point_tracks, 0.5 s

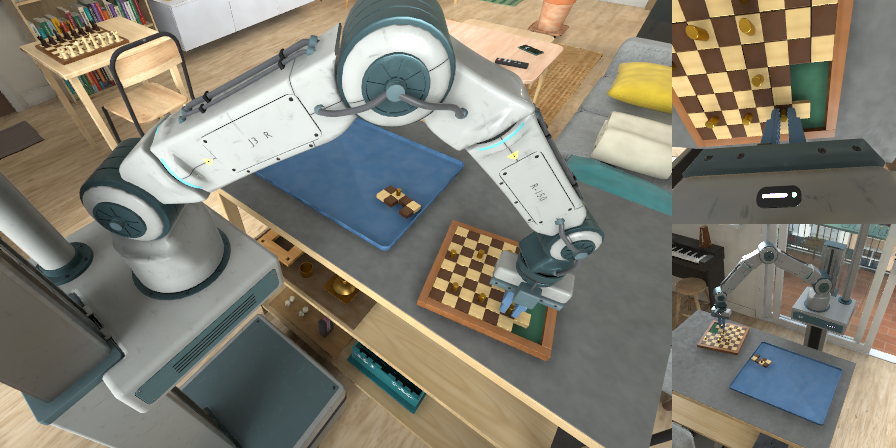R 326 156 653, 3 67 74, 87 34 -34, 10. Base. Camera 637, -3 -67 -74
0: (535.3, 270.1, 0.564)
1: (501.4, 303.2, 0.658)
2: (518.5, 310.1, 0.648)
base: (0.000, 0.000, 0.000)

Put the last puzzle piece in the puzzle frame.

0: (535.4, 270.1, 0.564)
1: (497.0, 301.5, 0.661)
2: (523.1, 312.0, 0.645)
